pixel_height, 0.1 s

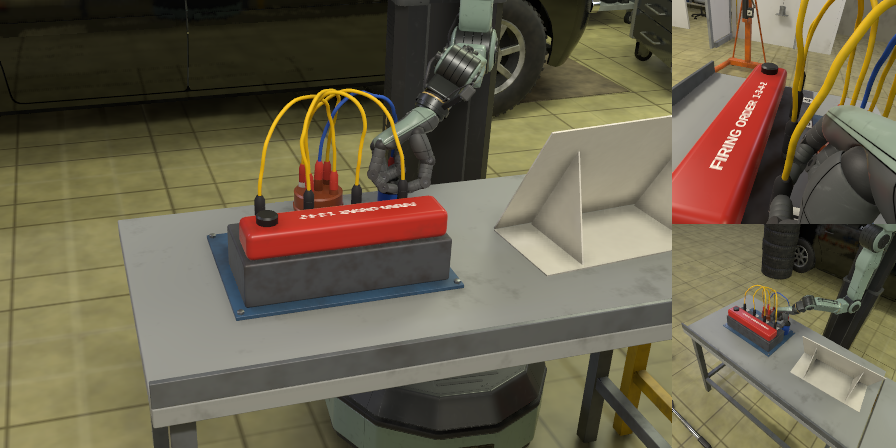R 129 715 1503, 6 90 -44, -99 0 -14, 5, tips 23 38 128, 24 70 130, 8 54 75, -13 52 68. Base. Camera 843, 1 46 89, 100 -2 0

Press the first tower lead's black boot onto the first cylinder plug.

R399201114501500500495t501517492i503485492m500500500r500500500 B500500500
